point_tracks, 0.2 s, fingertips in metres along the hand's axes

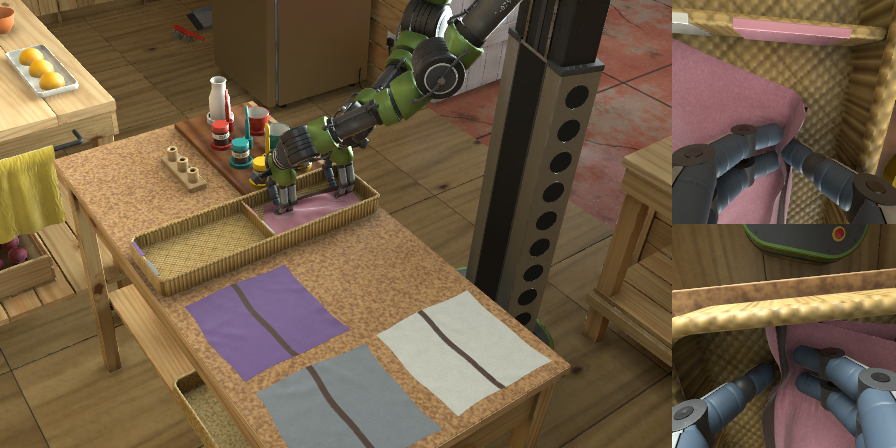R 2 -90 2004, -2 80 59, 57 50 -65, 14, tips 0 -15 145, 12 15 147, -12 16 147. L -139 -44 1938, -9 76 65, -55 -58 60, 0, tips 0 7 142, 12 -9 145, -12 -9 145. Base. Camera 1183, 3 -79 -61
0: (337.0, 146.3, 1.933)
1: (332.1, 184.1, 2.015)
2: (339.8, 190.3, 1.993)
3 thumb: (0.000, -0.015, 0.145)
4 index: (0.012, 0.015, 0.147)
5 middle: (-0.012, 0.016, 0.147)
10: (280.2, 165.3, 1.860)
11: (275.8, 202.6, 1.944)
12: (280.0, 207.2, 1.932)
13 thumb: (0.000, 0.007, 0.142)
14 index: (0.012, -0.009, 0.145)
15 middle: (-0.012, -0.009, 0.145)
base: (0.000, 0.000, 0.000)

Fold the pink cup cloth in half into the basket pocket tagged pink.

0: (337.0, 146.9, 1.934)
1: (333.7, 185.9, 2.012)
2: (338.3, 189.6, 1.999)
3 thumb: (0.000, 0.000, 0.138)
4 index: (0.012, 0.002, 0.142)
5 middle: (-0.012, 0.002, 0.142)
10: (280.1, 165.8, 1.861)
11: (275.7, 203.0, 1.944)
12: (279.9, 207.7, 1.932)
13 thumb: (0.000, -0.005, 0.136)
14 index: (0.012, 0.001, 0.140)
15 middle: (-0.012, 0.002, 0.140)
